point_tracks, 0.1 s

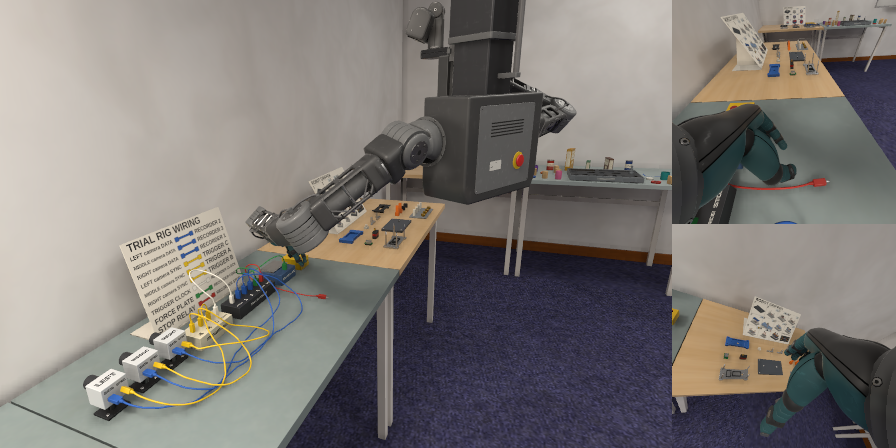R 436 -408 1641, 4 95 30, -60 -22 77, 96, tips 15 -12 123, 21 106 124, 4 106 125, -13 107 122. L -116 129 1426, 49 86 12, -14 22 -97, 15, tips 15 -26 124, 15 -68 125, 7 -44 74, -10 -40 66. Base. Camera 681, -4 -95 -30
0: (445.3, 89.5, 1.605)
1: (455.9, 121.4, 1.597)
2: (432.6, 120.5, 1.686)
3: (0.015, -0.012, 0.123)
4: (0.021, 0.106, 0.124)
5: (0.004, 0.106, 0.125)
6: (-0.013, 0.107, 0.122)
10: (284.1, 230.3, 1.412)
11: (300.5, 261.5, 1.409)
12: (302.8, 258.5, 1.443)
13: (0.015, -0.026, 0.124)
14: (0.015, -0.068, 0.125)
15: (0.007, -0.044, 0.074)
16: (-0.010, -0.040, 0.066)
base: (0.000, 0.000, 0.000)

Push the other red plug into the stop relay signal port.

0: (445.2, 89.5, 1.605)
1: (455.9, 121.4, 1.597)
2: (432.6, 120.5, 1.686)
10: (282.6, 240.5, 1.410)
11: (301.8, 270.1, 1.404)
12: (305.0, 266.2, 1.437)
13: (0.015, -0.025, 0.124)
15: (0.006, -0.043, 0.074)
16: (-0.010, -0.040, 0.065)
